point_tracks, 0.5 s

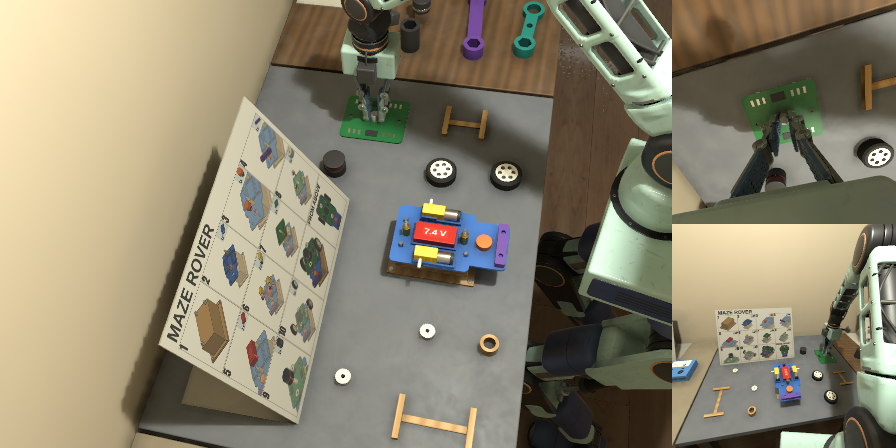R 74 -219 1433, 8 52 85, 97 15 -18, 15. Base. Camera 1140, -8 -52 -85
0: (370.9, 65.3, 1.331)
1: (364.5, 107.9, 1.436)
2: (382.4, 110.1, 1.429)
base: (0.000, 0.000, 0.000)

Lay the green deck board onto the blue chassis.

0: (370.9, 60.3, 1.319)
1: (366.2, 103.8, 1.423)
2: (380.6, 105.5, 1.418)
